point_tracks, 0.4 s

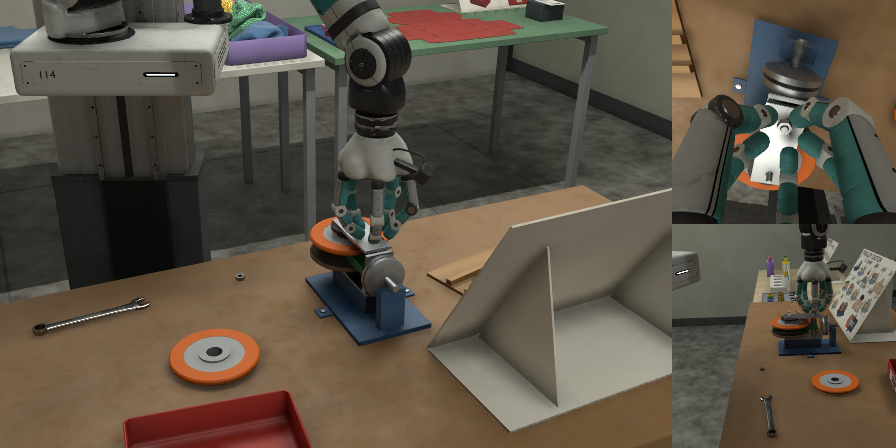R 55 6 1162, 0 90 44, -96 -12 24, 30, tips 0 -23 146, 21 -7 145, 13 17 145, -11 23 147, -21 -7 145. Camera 664, 1 -89 -45
0: (374.6, 150.0, 1.108)
1: (389.3, 229.1, 1.155)
2: (355.8, 224.8, 1.168)
3: (0.000, -0.023, 0.146)
4: (0.021, -0.007, 0.145)
5: (0.013, 0.017, 0.145)
6: (-0.011, 0.023, 0.147)
7: (-0.021, -0.007, 0.145)

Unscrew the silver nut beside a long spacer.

0: (373.8, 150.9, 1.108)
1: (387.7, 229.9, 1.156)
2: (355.9, 225.8, 1.168)
3: (0.000, -0.021, 0.146)
4: (0.020, -0.007, 0.145)
5: (0.013, 0.018, 0.145)
6: (-0.013, 0.018, 0.146)
7: (-0.020, -0.007, 0.145)
